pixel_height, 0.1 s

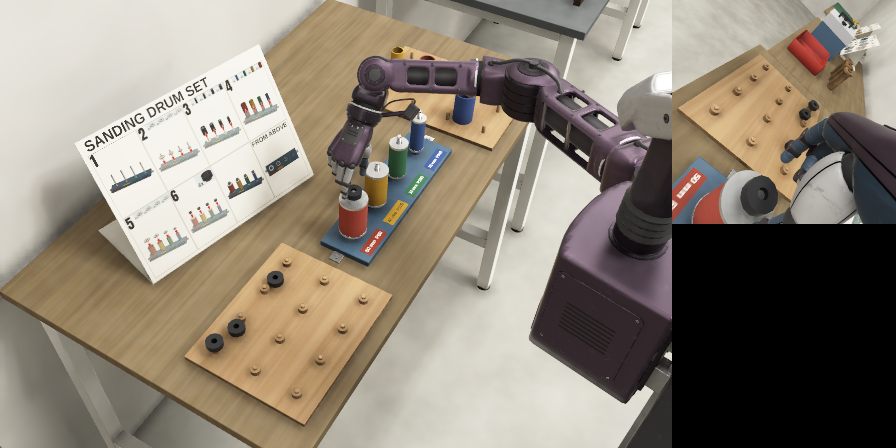R 29 959 965, 0 100 0, -52 0 -85, 37, tips 12 6 105, 14 74 106, 5 37 74, -8 34 55, -18 34 49. Base. Camera 1107, 0 74 67, 100 0 0

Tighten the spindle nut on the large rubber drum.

R353181147500500500543t501484498i505515498m500547532r500500500l500500500 B500500500
